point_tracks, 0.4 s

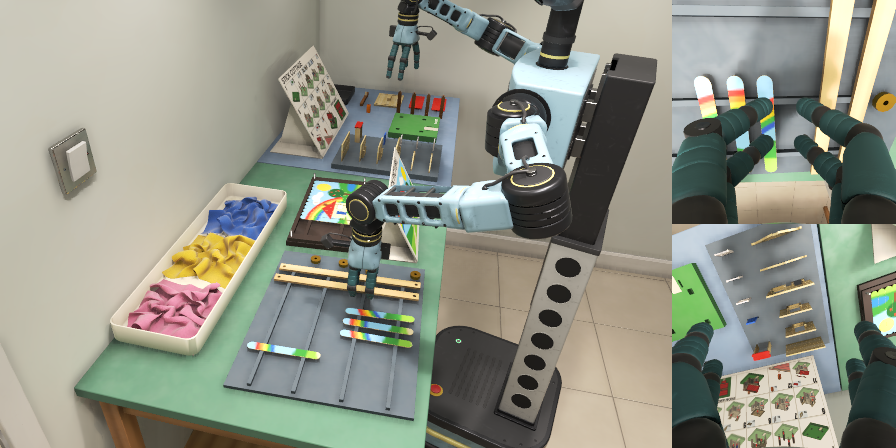R 206 -474 1574, -2 83 56, -48 48 -74, 112, tips 19 -66 131, 19 66 131, -19 66 131, -19 -66 131. L 58 134 1098, -2 79 61, 19 -59 78, 18, tips 19 17 131, 19 -17 132, -19 -17 131, -19 17 131. Base. Camera 798, 2 -83 -56
0: (406.1, 27.5, 1.507)
1: (410.2, 63.0, 1.622)
2: (393.7, 74.0, 1.525)
3: (0.019, -0.066, 0.131)
4: (0.019, 0.066, 0.131)
5: (-0.019, 0.066, 0.131)
6: (-0.019, -0.066, 0.131)
10: (365.1, 242.4, 1.025)
11: (363.3, 279.6, 1.113)
12: (360.6, 291.9, 1.083)
13: (0.019, 0.017, 0.131)
14: (0.019, -0.017, 0.132)
15: (-0.019, -0.017, 0.131)
16: (-0.019, 0.017, 0.131)
base: (0.000, 0.000, 0.000)

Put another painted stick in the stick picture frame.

0: (406.1, 27.6, 1.507)
1: (410.2, 63.0, 1.623)
2: (393.7, 74.1, 1.526)
10: (374.3, 259.0, 0.987)
11: (371.6, 298.8, 1.070)
12: (368.9, 311.4, 1.039)
13: (0.019, 0.018, 0.131)
14: (0.019, -0.017, 0.131)
